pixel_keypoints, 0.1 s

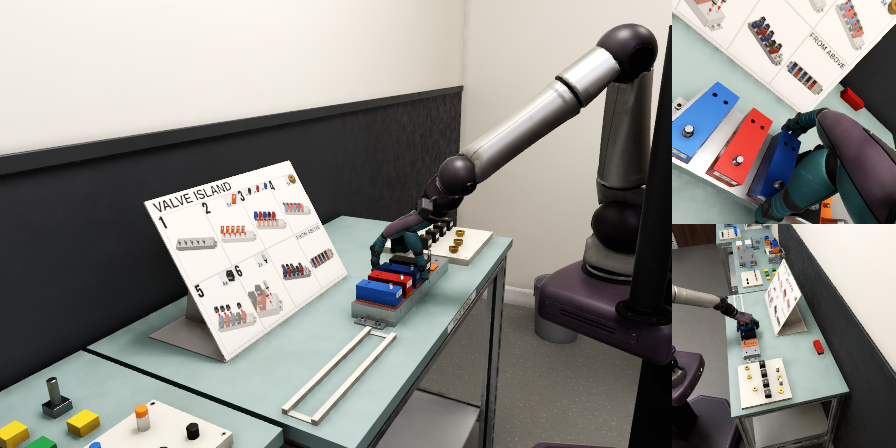R 134 96 1077, 4 95 31, -87 -12 49, 93, tips 15 -8 124, 24 100 125, 6 101 125, -10 41 64, -21 39 59. Base. Camera 472, -3 -96 -29

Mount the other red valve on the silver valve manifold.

R562475495t500500500i500500500m500501500r500500502l500500501
